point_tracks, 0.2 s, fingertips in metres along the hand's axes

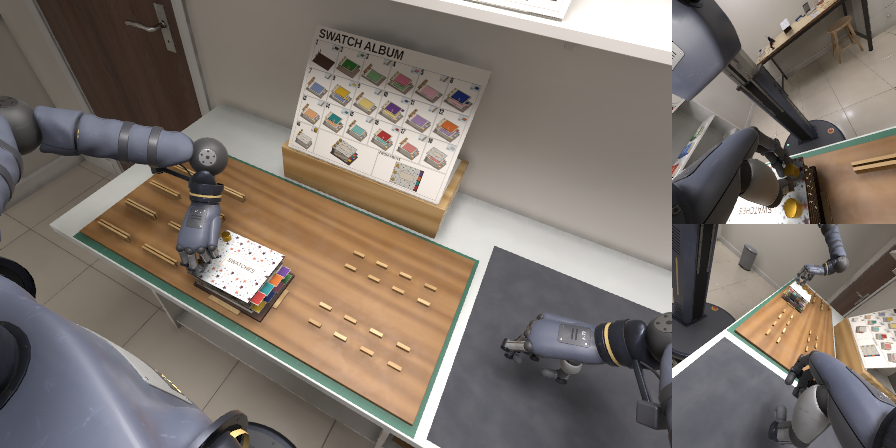R 328 244 641, -4 65 76, -88 -39 29, 17, tips 17 24 107, 17 69 107, 6 43 74, -10 40 66, -21 39 60. L -283 79 789, -4 69 72, 17 -71 69, 8, tips 16 -34 124, 23 -62 126, 6 -52 123, -10 -43 56, -22 -42 51. Base. Camera 748, 3 -65 -76
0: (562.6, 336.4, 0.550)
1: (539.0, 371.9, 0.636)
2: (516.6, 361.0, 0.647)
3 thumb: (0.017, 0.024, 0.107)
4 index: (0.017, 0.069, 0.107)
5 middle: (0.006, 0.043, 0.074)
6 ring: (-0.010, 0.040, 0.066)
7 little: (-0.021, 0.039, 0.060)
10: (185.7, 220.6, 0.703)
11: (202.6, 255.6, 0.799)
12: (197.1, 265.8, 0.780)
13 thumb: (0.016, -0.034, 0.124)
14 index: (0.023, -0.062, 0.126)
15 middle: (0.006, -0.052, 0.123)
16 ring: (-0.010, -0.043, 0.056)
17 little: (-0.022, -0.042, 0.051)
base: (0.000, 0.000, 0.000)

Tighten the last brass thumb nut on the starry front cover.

0: (562.7, 336.7, 0.550)
1: (539.1, 372.1, 0.635)
2: (516.5, 361.1, 0.646)
3 thumb: (0.017, 0.023, 0.107)
6 ring: (-0.010, 0.040, 0.065)
7 little: (-0.021, 0.039, 0.059)
10: (185.0, 221.2, 0.701)
11: (201.7, 257.3, 0.794)
12: (195.9, 264.3, 0.781)
13 thumb: (0.017, -0.062, 0.111)
14 index: (0.020, -0.041, 0.118)
15 middle: (0.006, -0.050, 0.122)
17 little: (-0.021, -0.042, 0.051)
